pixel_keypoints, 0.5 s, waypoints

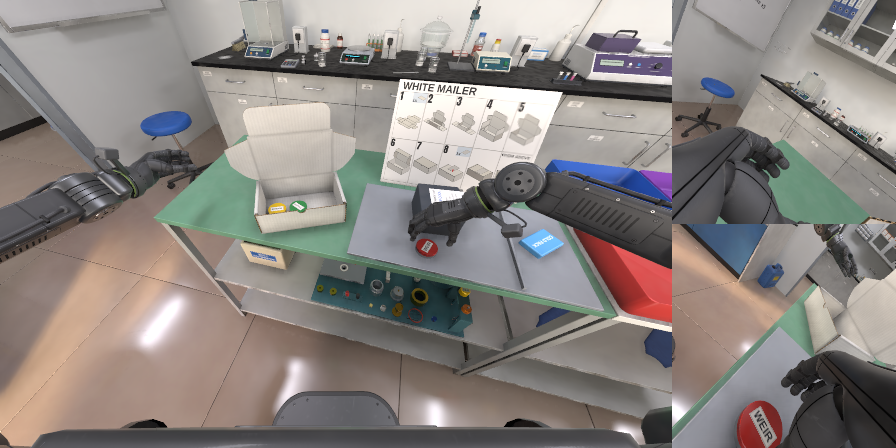R 224 36 527, 0 67 74, -97 -18 17, 71, tips 12 -2 105, 18 81 105, 3 81 105, -11 81 102, -23 78 90. L -363 -153 547, 75 -24 61, 62 57 -53, 53, tips 13 -6 104, 18 -72 105, 3 -72 105, -10 -72 102, -23 -74 92. Base. Head 0 48. Camera 1273, 0 -67 -75

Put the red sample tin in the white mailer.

R606484554607540547572530542t500500500i500499500m500500500r500500500l499503498 L286411500356414504348397497t500500500m500500500r500500500l500500500 B500500500 E499500
